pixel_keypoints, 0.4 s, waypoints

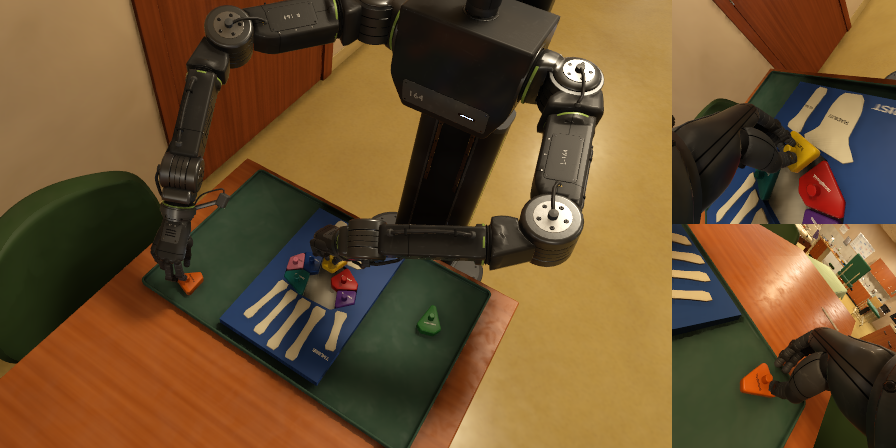R -304 90 1044, -6 62 78, -22 75 -62, 18, tips 12 24 104, 20 55 105, 5 55 105, -8 33 55, -18 33 50. L -7 68 1080, -6 62 79, 61 65 -46, 4, tips 12 -31 105, 20 -48 106, 6 -47 106, -8 -36 47, -18 -35 43. Base. Camera 948, 6 -62 -78

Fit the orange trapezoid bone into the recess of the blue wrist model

R340524518354563518346589515t500500500i500500500m500501500l500500500 L493512496495561506490551502t500487496i498507498m499508496r500500500l501501501 B500500500
